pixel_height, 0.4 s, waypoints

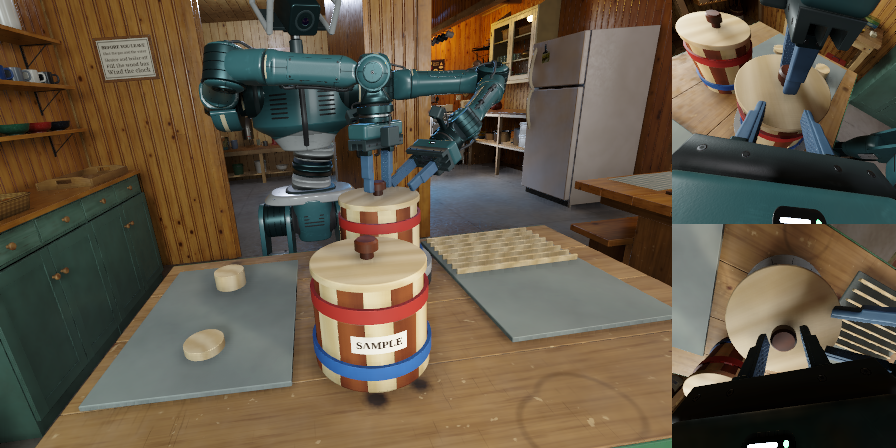R 73 163 723, 0 100 0, 73 0 68, 44. L 133 172 761, -75 49 -45, -51 0 86, 50. Base. Camera 372, -2 32 95, 100 8 0

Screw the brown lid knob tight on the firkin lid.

R377183208501398500500 L403183195502500498500 B500500500
